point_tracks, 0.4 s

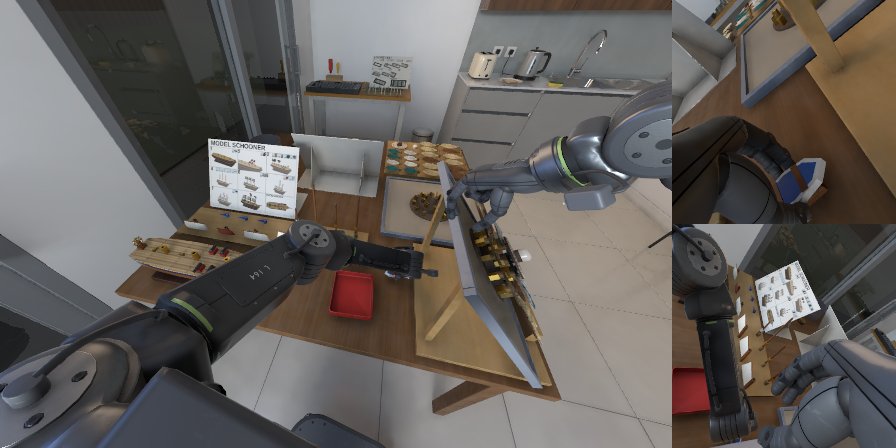R 214 -9 367, -2 70 71, -63 -56 54, 27, tips 12 20 105, 20 59 106, 6 59 106, -8 34 55, -18 33 50. L 203 164 763, 0 73 69, -4 69 -73, 25, tips 13 -19 105, 20 -57 105, 5 -56 106, -8 -34 53, -18 -33 48. Base. Camera 1415, 0 -72 -69
0: (507.3, 148.5, 0.282)
1: (479.4, 225.5, 0.354)
2: (452.6, 209.8, 0.379)
3: (0.012, 0.020, 0.105)
4: (0.020, 0.059, 0.106)
5: (0.006, 0.059, 0.106)
6: (-0.008, 0.034, 0.055)
7: (-0.018, 0.033, 0.050)
10: (401.8, 248.2, 0.680)
11: (395.5, 276.7, 0.747)
12: (393.6, 265.7, 0.779)
13: (0.013, -0.019, 0.105)
14: (0.020, -0.057, 0.105)
15: (0.005, -0.056, 0.106)
16: (-0.008, -0.034, 0.053)
17: (-0.018, -0.033, 0.048)
base: (0.000, 0.000, 0.000)

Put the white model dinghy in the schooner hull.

0: (507.1, 148.4, 0.282)
1: (479.4, 225.4, 0.354)
2: (452.6, 209.8, 0.379)
4: (0.020, 0.060, 0.106)
5: (0.006, 0.060, 0.106)
10: (401.1, 240.7, 0.660)
11: (394.3, 268.7, 0.732)
12: (393.2, 261.5, 0.753)
13: (0.014, -0.035, 0.101)
14: (0.019, -0.049, 0.103)
15: (0.004, -0.047, 0.103)
16: (-0.008, -0.034, 0.050)
17: (-0.017, -0.034, 0.046)
